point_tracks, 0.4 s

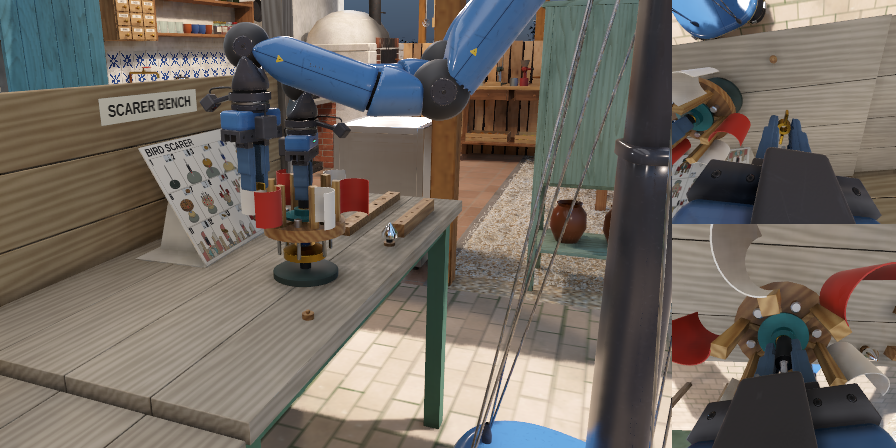R -67 -65 1262, 2 96 27, 18 -27 95, 23. L -139 -72 1042, 2 96 28, -65 22 -73, 18. Base. Camera 464, -2 -96 -27
0: (300.9, 133.7, 1.229)
1: (300.3, 193.9, 1.242)
2: (305.0, 189.4, 1.282)
10: (249.8, 110.2, 1.009)
11: (245.3, 182.9, 1.029)
12: (261.8, 179.2, 1.056)
base: (0.000, 0.000, 0.000)

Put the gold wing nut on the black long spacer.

0: (301.1, 133.8, 1.230)
1: (299.3, 195.2, 1.233)
2: (306.3, 188.4, 1.293)
10: (249.6, 110.2, 1.009)
11: (247.4, 182.4, 1.032)
12: (259.5, 179.7, 1.053)
